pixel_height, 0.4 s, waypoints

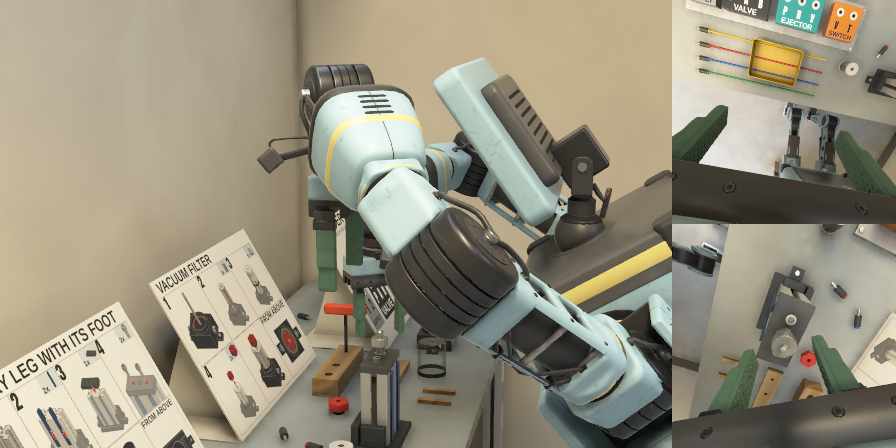R 63 485 1471, -1 100 0, -95 -1 -32, 56. L 2 294 1118, 0 100 1, 27 -1 96, 110. Base. Camera 679, 0 21 98, 100 2 0

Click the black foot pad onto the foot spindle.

R396291253500500500500 L341267385 B500500500
